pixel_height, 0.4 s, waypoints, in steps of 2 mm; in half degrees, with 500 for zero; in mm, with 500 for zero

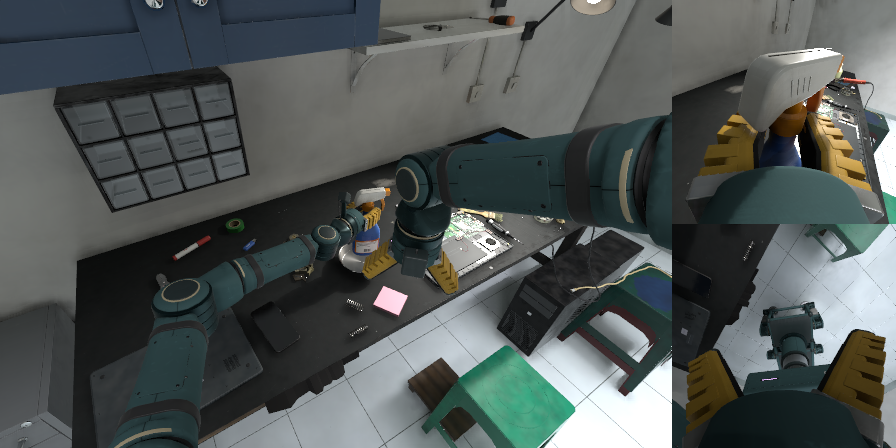R 118 412 354, 0 100 0, 97 0 -25, 87. L 89 561 740, 61 9 79, 79 -1 -61, 30. Camera 1537, 0 64 77, 100 0 0

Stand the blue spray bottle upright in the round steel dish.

R407280563 L366215479500500500491
